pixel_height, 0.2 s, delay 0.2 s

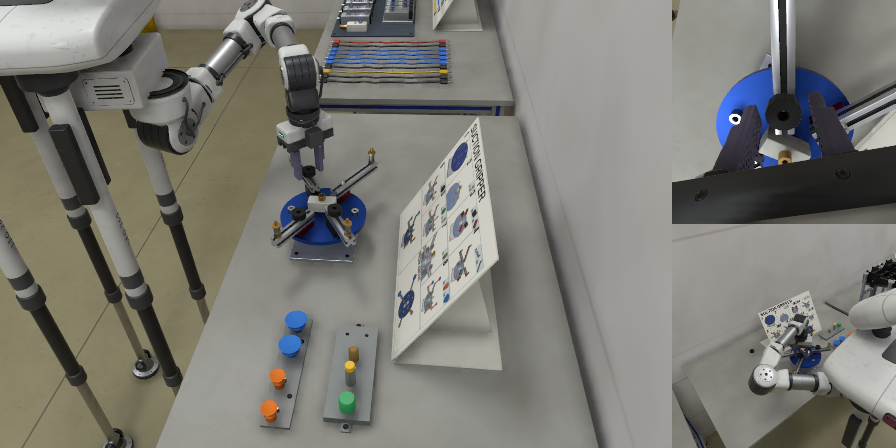R -95 669 1008, -1 100 0, 82 1 57, 44. Base. Camera 820, -3 63 77, 100 5 0

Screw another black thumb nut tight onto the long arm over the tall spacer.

R308169149500500500486 B500500500
